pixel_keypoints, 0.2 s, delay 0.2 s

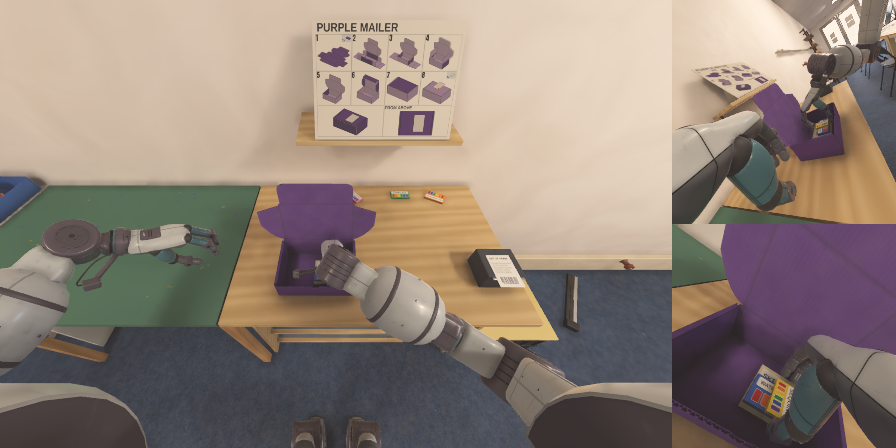R -18 151 783, 0 64 77, 0 -77 64, 72, tips 21 12 153, 30 104 154, 5 104 155. L -376 89 664, 34 46 82, -82 58 1, 35, tips 22 -30 153, 30 -86 154, 6 -86 154. Base. Head 0 50. Camera 1543, 0 -64 -77

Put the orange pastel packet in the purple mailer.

R493530473494582471494541481t500500500i500500500m500500500 L329519500360554500377535500t500500500i500500500m500500500 B500500500
